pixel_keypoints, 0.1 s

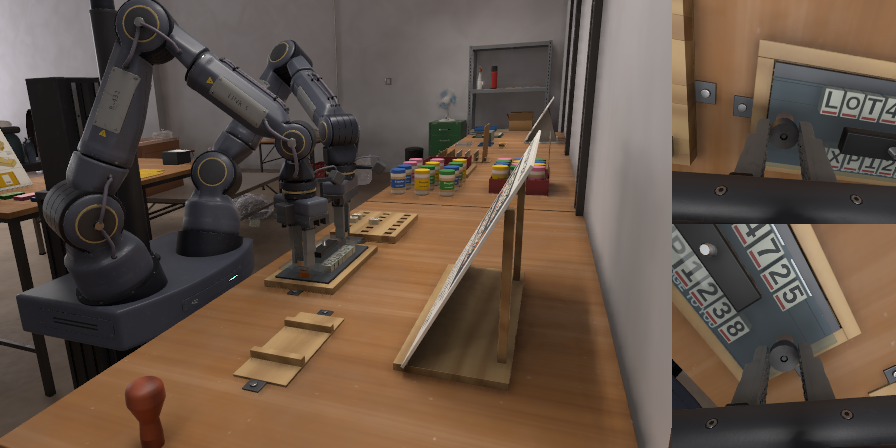R -62 65 950, 4 96 26, 66 17 -73, 25. L 15 15 1123, 4 96 26, -32 26 -91, 25. Base. Camera 361, -4 -96 -26

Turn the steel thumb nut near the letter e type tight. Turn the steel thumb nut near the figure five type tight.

R463458501461547496471552505 L504430502503511506508505497 B500500500
